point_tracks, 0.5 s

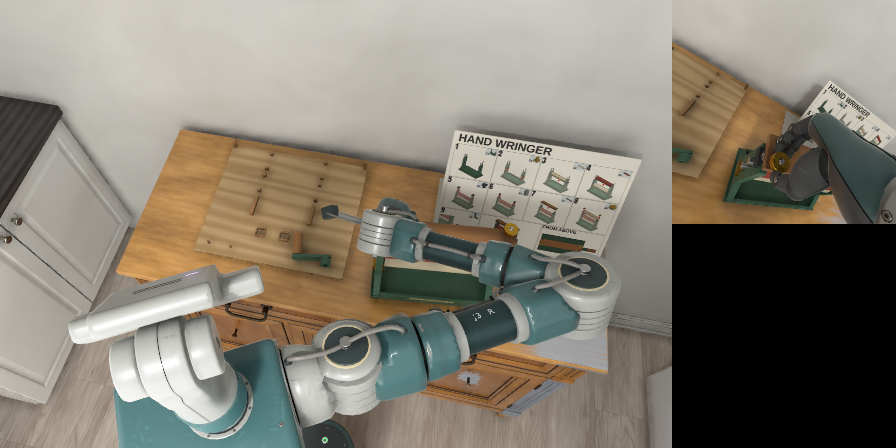R 100 19 1128, 0 48 88, 38 -81 45, 22, tips 14 27 124, 24 64 125, 6 64 125, -10 43 56, -22 42 51. Base. Camera 1256, -2 -48 -88
0: (387.2, 202.7, 1.023)
1: (379.0, 240.0, 1.119)
2: (385.6, 223.8, 1.138)
3: (0.014, 0.027, 0.124)
4: (0.024, 0.064, 0.125)
5: (0.006, 0.064, 0.125)
6: (-0.010, 0.043, 0.056)
7: (-0.022, 0.042, 0.051)
base: (0.000, 0.000, 0.000)

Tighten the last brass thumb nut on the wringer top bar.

0: (386.4, 202.4, 1.024)
1: (376.1, 232.1, 1.129)
2: (388.8, 231.0, 1.129)
3: (0.017, 0.044, 0.120)
4: (0.023, 0.058, 0.123)
5: (0.006, 0.057, 0.122)
7: (-0.021, 0.042, 0.051)
